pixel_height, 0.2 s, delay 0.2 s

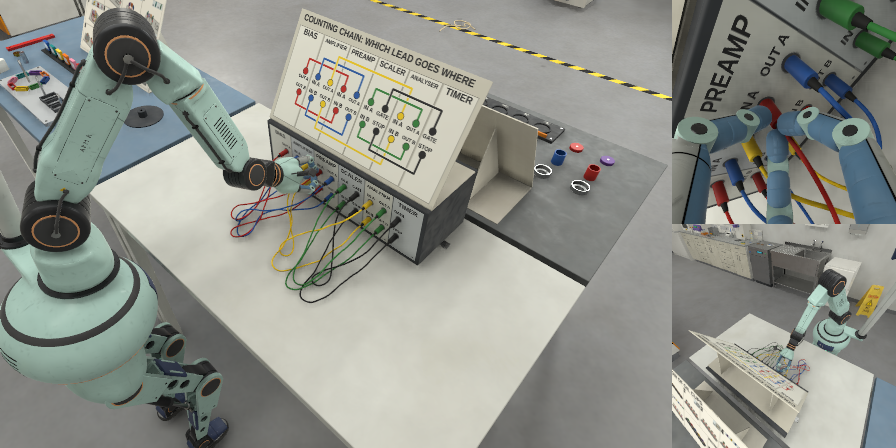R -64 802 948, 55 57 61, -38 82 -42, 8, tips 0 -20 147, 7 -1 141, -8 -1 142. Base. Camera 925, 0 72 69, 100 0 0

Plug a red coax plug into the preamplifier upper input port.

R310177123500500500530t500497500i517516506m485515506
